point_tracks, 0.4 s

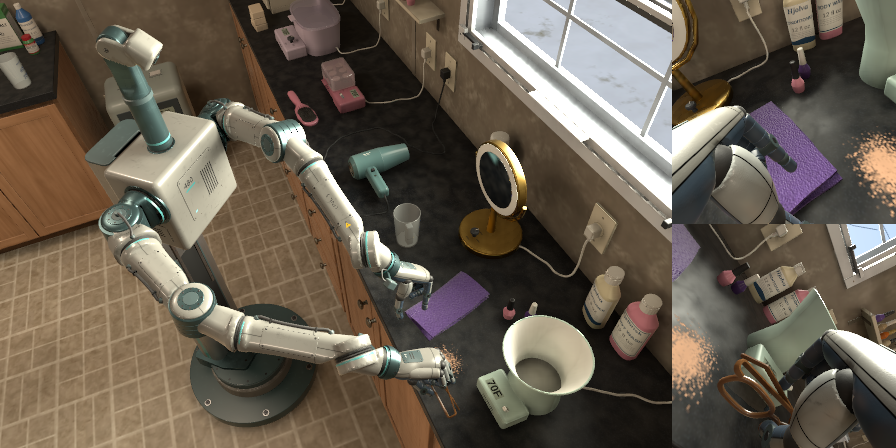R 222 337 1082, 52 74 42, 85 -51 -15, 17, tips 15 19 122, 15 70 122, 7 32 70, -8 29 64, -17 31 56. L 198 195 1223, 17 86 48, -91 32 -25, 37, tips 15 5 123, 21 -58 122, 6 -36 87, -8 -31 78, -19 -32 71. Camera 1135, -11 -65 -75
0: (414.7, 346.6, 1.032)
1: (433.1, 387.4, 1.085)
2: (448.5, 379.2, 1.079)
3: (0.015, 0.019, 0.122)
4: (0.015, 0.070, 0.122)
5: (0.007, 0.032, 0.070)
6: (-0.008, 0.029, 0.064)
7: (-0.017, 0.031, 0.056)
10: (413.6, 263.2, 1.166)
11: (407.8, 309.3, 1.216)
12: (428.7, 300.7, 1.230)
13: (0.015, 0.005, 0.123)
14: (0.021, -0.058, 0.122)
15: (0.006, -0.036, 0.087)
16: (-0.008, -0.031, 0.078)
17: (-0.019, -0.032, 0.071)

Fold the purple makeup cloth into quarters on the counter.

0: (414.7, 346.6, 1.031)
1: (436.3, 385.7, 1.083)
2: (445.2, 380.9, 1.080)
3: (0.016, 0.030, 0.119)
4: (0.016, 0.059, 0.121)
6: (-0.008, 0.029, 0.062)
7: (-0.017, 0.031, 0.057)
10: (414.9, 267.2, 1.181)
11: (407.5, 312.9, 1.230)
12: (429.9, 303.9, 1.247)
13: (0.015, 0.010, 0.122)
14: (0.021, -0.057, 0.122)
17: (-0.018, -0.033, 0.071)
